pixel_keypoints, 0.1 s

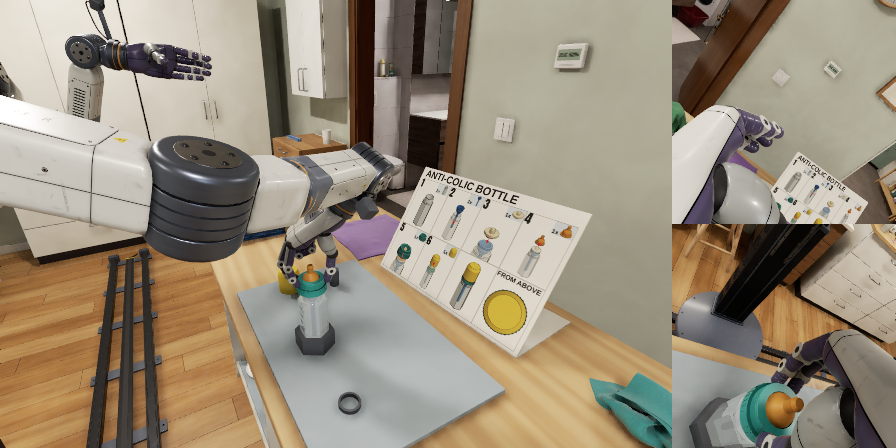R -47 98 662, 2 90 44, -99 7 -10, 41, tips 15 17 125, 24 73 125, 6 74 125, -10 42 56, -22 42 51. L -342 -371 820, 85 37 -37, -50 36 -78, 96, tips 15 12 123, 21 -106 124, 4 -106 125, -13 -107 122, -28 -104 102. Base. Camera 525, -3 -91 -40

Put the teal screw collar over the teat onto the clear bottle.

R470493503486578502461582504t501520496i499489498m500489497r500500500l500500500 L316241501 B500500500
